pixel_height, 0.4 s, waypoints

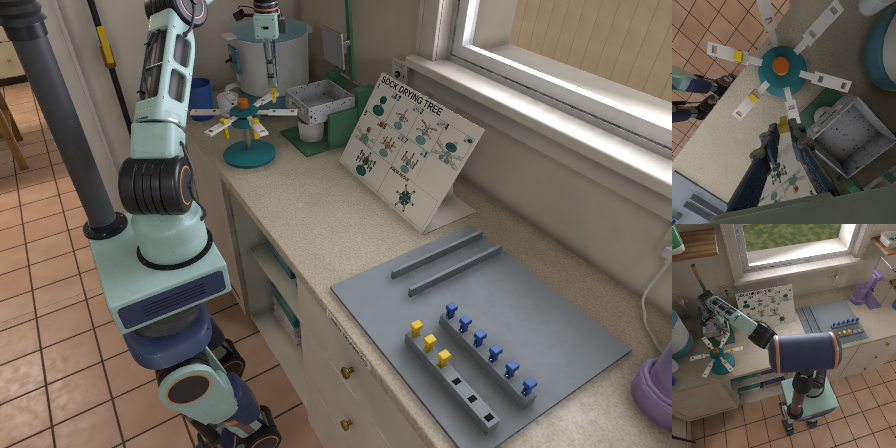R -184 523 1310, 0 100 -1, 2 1 100, 19. Base. Camera 793, 0 63 78, 100 0 0

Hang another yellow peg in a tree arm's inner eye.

R270082248501500500481 B500500500
